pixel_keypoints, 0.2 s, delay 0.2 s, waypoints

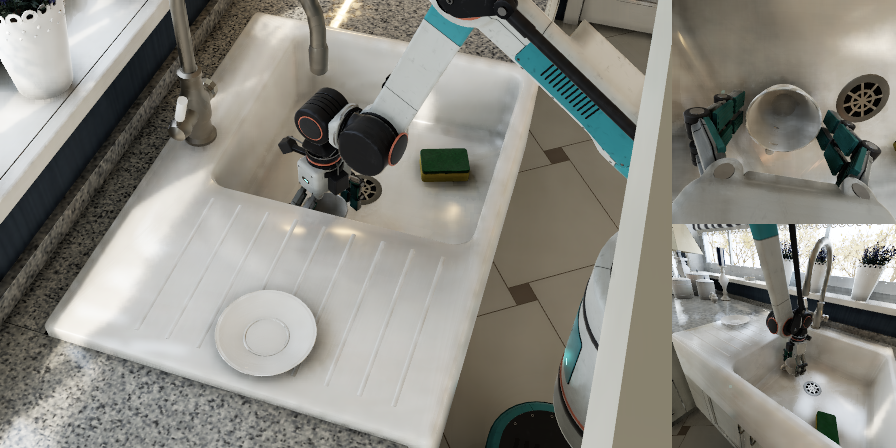R -18 -13 1620, 2 65 76, 76 -50 42, 108. Camera 1948, -1 -65 -76

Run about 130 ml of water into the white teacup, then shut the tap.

R490406488465500489516451488
